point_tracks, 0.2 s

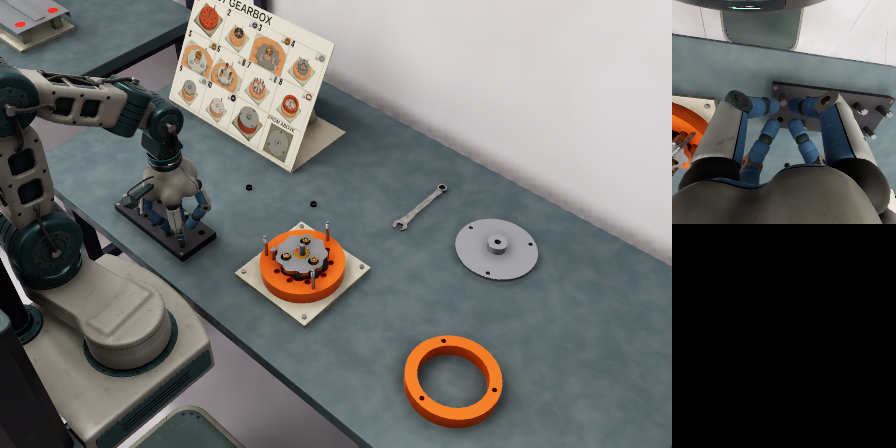R -307 -2 1426, -1 69 72, -18 -71 68, 24, tips 0 -22 157, 21 0 157, 0 21 158, -21 0 157. Base. Camera 1966, 0 -69 -72
0: (168.6, 176.9, 1.339)
1: (178.7, 230.2, 1.411)
2: (177.9, 214.3, 1.441)
3: (0.000, -0.022, 0.157)
4: (0.021, 0.000, 0.157)
5: (0.000, 0.021, 0.158)
6: (-0.021, 0.000, 0.157)
base: (0.000, 0.000, 0.000)

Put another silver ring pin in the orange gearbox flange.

0: (168.5, 182.4, 1.344)
1: (178.6, 235.2, 1.415)
2: (177.8, 219.2, 1.445)
